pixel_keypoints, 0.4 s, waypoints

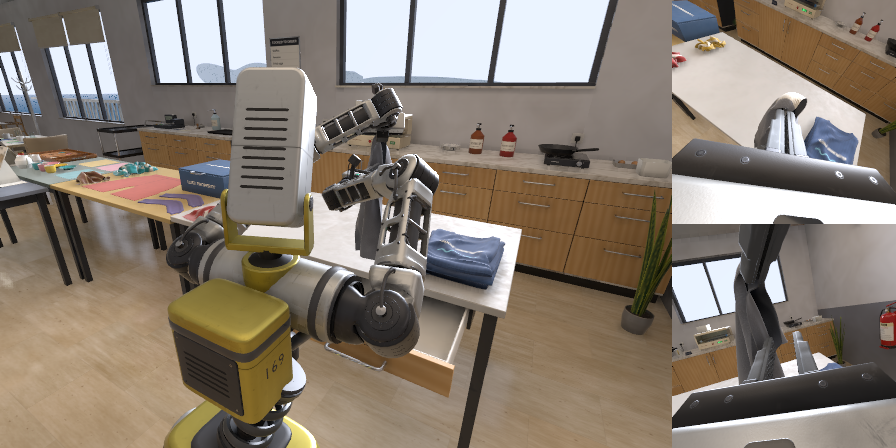R 141 -172 1050, 69 -47 55, 71 26 -66, 26. L 133 -262 1025, 6 11 99, 100 3 -6, 2. Base. Camera 1448, 1 -93 -37

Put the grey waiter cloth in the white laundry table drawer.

R527433514546409513557411514 L546344500545369500540369500 B500500500
